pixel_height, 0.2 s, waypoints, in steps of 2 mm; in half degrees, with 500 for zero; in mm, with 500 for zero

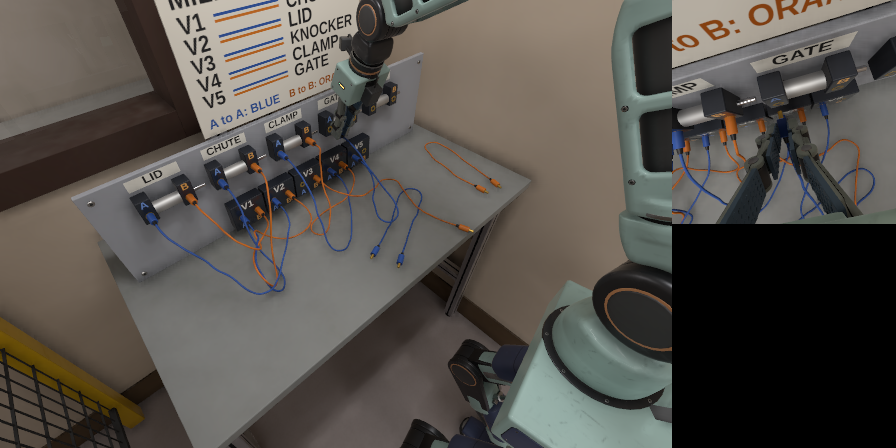R -3 425 715, -27 91 31, 76 0 64, 12. Camera 1420, -3 72 69, 100 4 0

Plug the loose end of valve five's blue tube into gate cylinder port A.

R339126497501498500488
